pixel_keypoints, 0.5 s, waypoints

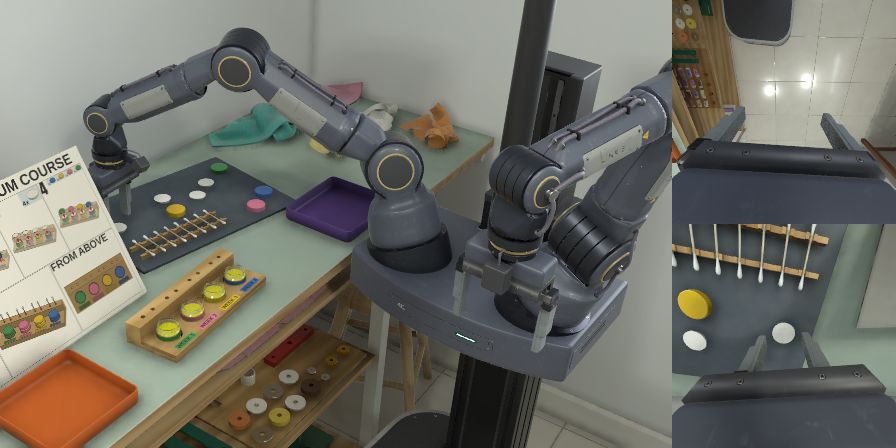R -455 -19 1780, -5 85 52, -48 43 -76, 50. L 221 135 1174, -5 85 52, 79 35 -50, 110. Base. Camera 977, 5 -85 -52

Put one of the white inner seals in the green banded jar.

R278424507294488507271511507 L674536500703676500619618500 B500500500
